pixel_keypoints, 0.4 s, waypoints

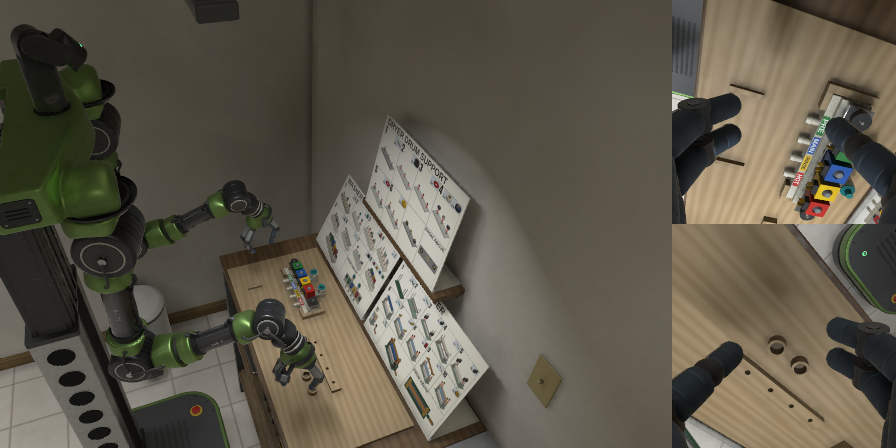R -97 409 1367, -4 76 65, -96 -21 19, 57, tips 0 -37 145, 12 37 146, -12 37 147. L -247 66 1748, -3 77 64, 83 -34 45, 57, tips 0 37 146, 12 -37 146, -12 -37 146. Base. Camera 1353, 4 -76 -65

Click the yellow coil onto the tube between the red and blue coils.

R462691500t500500500i500500500m500500500 L421488505432524504414535506t500500500i500500500m500500500 B500500500
